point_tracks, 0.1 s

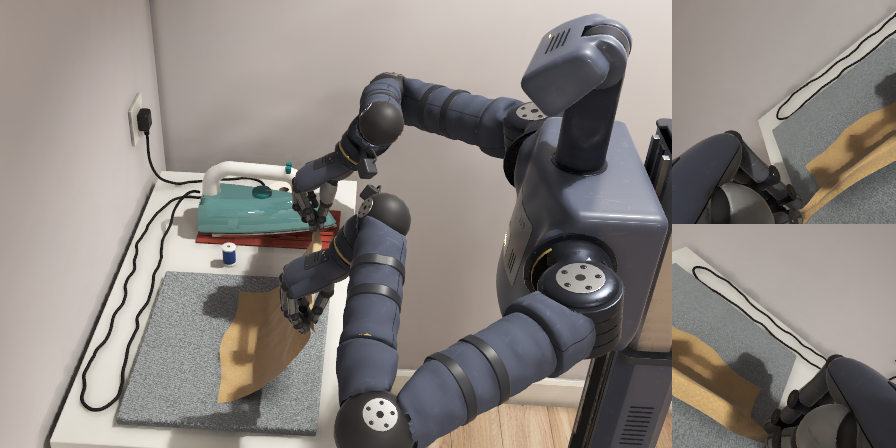R -37 -2 1543, -3 81 58, -100 -6 3, 0, tips 14 39 126, 23 48 125, 4 50 127, -12 47 122, -27 49 109. L -44 137 1347, -4 82 58, 100 6 -3, 0, tips 15 -37 125, 22 -49 125, 3 -48 125, -12 -46 122, -28 -49 109. Camera 1889, 3 -82 -58
0: (314.7, 162.9, 1.473)
1: (319.4, 222.2, 1.543)
2: (307.9, 221.6, 1.543)
3: (0.014, 0.039, 0.126)
4: (0.023, 0.048, 0.125)
5: (0.004, 0.050, 0.127)
6: (-0.012, 0.047, 0.122)
7: (-0.027, 0.049, 0.109)
10: (307.2, 250.5, 1.278)
11: (312.4, 314.1, 1.347)
12: (299.3, 313.2, 1.348)
13: (0.015, -0.037, 0.125)
14: (0.022, -0.049, 0.125)
15: (0.003, -0.048, 0.125)
16: (-0.012, -0.046, 0.122)
17: (-0.028, -0.049, 0.109)

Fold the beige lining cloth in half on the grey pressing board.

0: (317.5, 136.7, 1.445)
1: (322.4, 198.4, 1.514)
2: (310.7, 197.8, 1.514)
3: (0.016, 0.059, 0.120)
4: (0.021, 0.041, 0.122)
5: (0.005, 0.044, 0.124)
7: (-0.027, 0.050, 0.109)
10: (309.6, 222.5, 1.249)
11: (315.3, 288.9, 1.318)
12: (301.5, 288.1, 1.318)
13: (0.016, -0.052, 0.120)
14: (0.021, -0.042, 0.122)
15: (0.004, -0.045, 0.124)
